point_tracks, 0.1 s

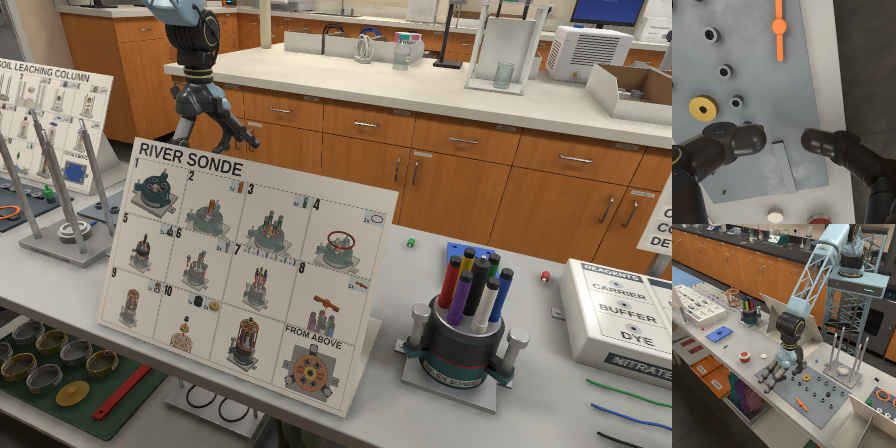R -309 -161 945, -6 86 51, 61 -38 70, 29, tips 0 -27 158, 30 125 157, 0 25 160, -30 124 157. Base. Camera 480, 6 -86 -51
0: (201.4, 106.0, 0.884)
1: (198.5, 158.8, 0.928)
2: (215.5, 153.6, 0.962)
3: (0.000, -0.027, 0.158)
4: (0.030, 0.125, 0.157)
5: (0.000, 0.025, 0.160)
6: (-0.030, 0.124, 0.157)
base: (0.000, 0.000, 0.000)

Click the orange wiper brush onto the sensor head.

0: (191.2, 111.0, 0.908)
1: (189.1, 162.3, 0.952)
2: (205.6, 156.9, 0.987)
4: (0.030, 0.124, 0.157)
